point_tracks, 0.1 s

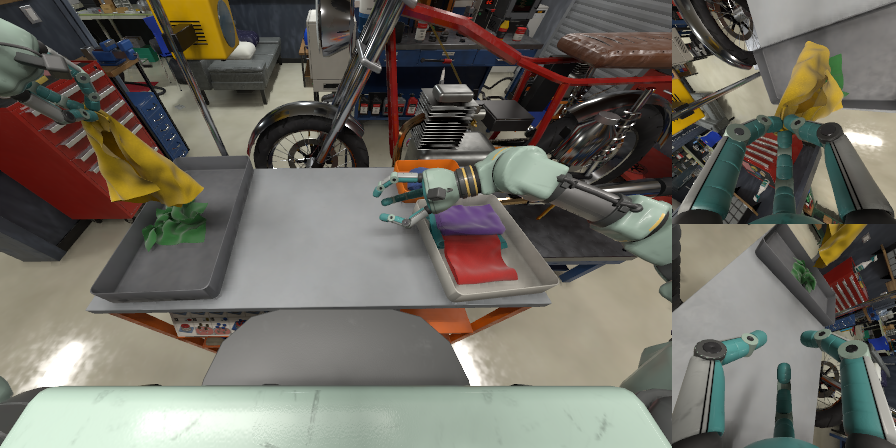R 109 -46 508, -85 21 48, -3 -94 35, 44, tips 0 -31 146, 26 15 146, -26 15 146. L -424 -196 380, -5 10 99, 30 95 -8, 3, tips 0 9 147, 6 -7 146, -10 -5 147. Base. Head 0 52. Camera 1483, 0 -61 -79
0: (440.3, 187.9, 0.451)
1: (384.7, 215.8, 0.497)
2: (381.8, 190.2, 0.519)
3: (0.000, -0.031, 0.146)
4: (0.026, 0.015, 0.146)
5: (-0.026, 0.015, 0.146)
10: (-25.2, 44.2, 0.260)
11: (85.9, 113.8, 0.379)
12: (83.1, 101.3, 0.380)
13: (0.000, 0.009, 0.147)
14: (0.006, -0.007, 0.146)
15: (-0.010, -0.005, 0.147)
base: (0.000, 0.000, 0.000)
head: (0.000, 0.907)

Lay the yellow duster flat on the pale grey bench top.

0: (440.3, 188.0, 0.451)
1: (384.7, 215.9, 0.497)
2: (381.8, 190.2, 0.520)
3: (0.000, -0.030, 0.146)
4: (0.026, 0.016, 0.146)
10: (-13.5, 19.6, 0.245)
11: (101.2, 96.1, 0.364)
12: (98.2, 84.8, 0.365)
13: (0.000, 0.004, 0.145)
14: (0.003, -0.002, 0.145)
15: (-0.004, -0.003, 0.144)
head: (-0.001, 0.907)
